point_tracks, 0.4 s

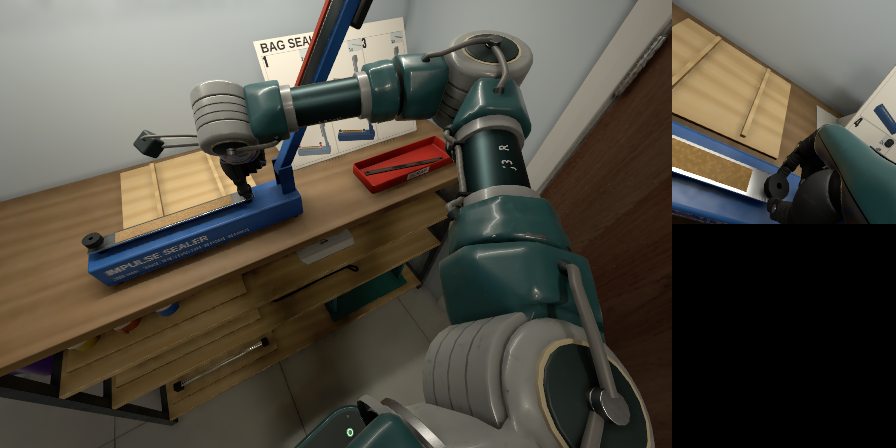R -184 -74 548, 0 65 76, -30 -73 62, 10, tips 14 30 124, 16 65 125, 6 43 65, -10 41 58, -21 41 53. Base. Camera 471, 0 -64 -77
0: (225.7, 132.3, 0.457)
1: (244.3, 191.0, 0.539)
2: (243.0, 181.5, 0.558)
3: (0.014, 0.030, 0.124)
4: (0.016, 0.065, 0.125)
5: (0.006, 0.043, 0.065)
6: (-0.010, 0.041, 0.058)
7: (-0.021, 0.041, 0.053)
base: (0.000, 0.000, 0.000)

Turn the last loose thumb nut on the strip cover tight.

0: (224.6, 132.3, 0.457)
1: (240.1, 189.4, 0.542)
2: (245.8, 183.1, 0.554)
3: (0.014, 0.033, 0.123)
4: (0.016, 0.062, 0.124)
5: (0.006, 0.043, 0.064)
7: (-0.022, 0.041, 0.053)
